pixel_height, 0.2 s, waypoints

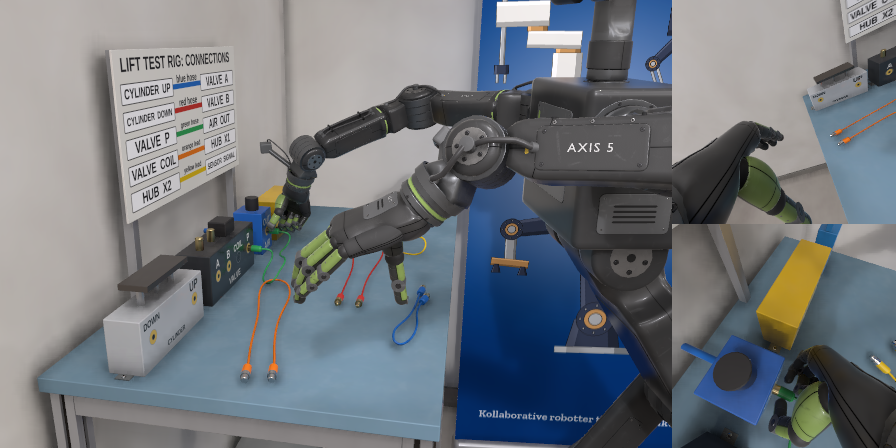R -152 444 1400, -46 83 -31, 15 42 89, 12, tips 18 28 107, 17 66 108, 6 44 72, -10 40 64, -22 40 55. L 19 283 677, -13 97 21, 99 14 -1, 96, tips 15 12 123, 21 -106 124, 4 -106 125, -13 -107 122, -28 -104 102. Base. Camera 487, 0 29 96, 100 0 0

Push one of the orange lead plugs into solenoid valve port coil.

R273230050500500500499t500500500i500499500m500500501r500500501l501500502 L352288204 B500500500
